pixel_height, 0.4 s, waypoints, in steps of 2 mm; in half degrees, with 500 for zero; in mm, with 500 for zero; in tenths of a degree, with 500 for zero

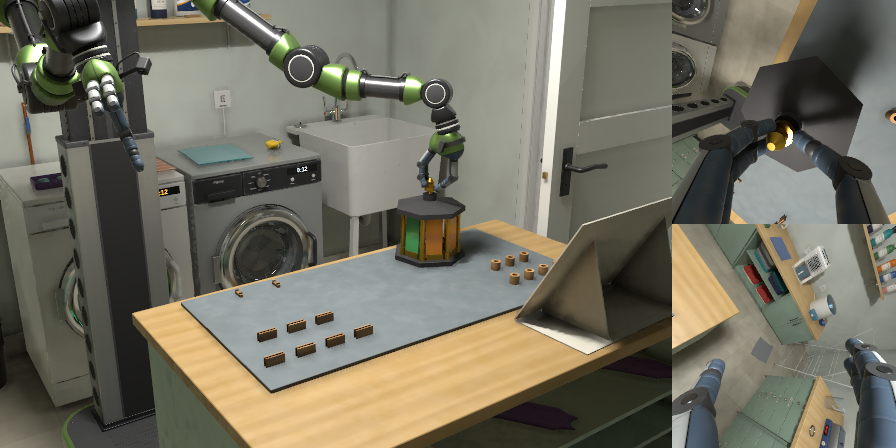R -333 225 1096, 40 59 -70, -6 -74 -67, 126, tips 0 -75 146, 12 74 147, -12 74 147. L 243 512 1808, -27 95 18, 79 32 -52, 18, tips 0 18 146, 12 -17 147, -12 -17 147. Base. Camera 1573, -1 32 95, 100 2 0

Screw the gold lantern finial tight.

R121134674500500500500i500500500m500500500 L432183530500507500486t500501499i500500499m500511499 B500500500
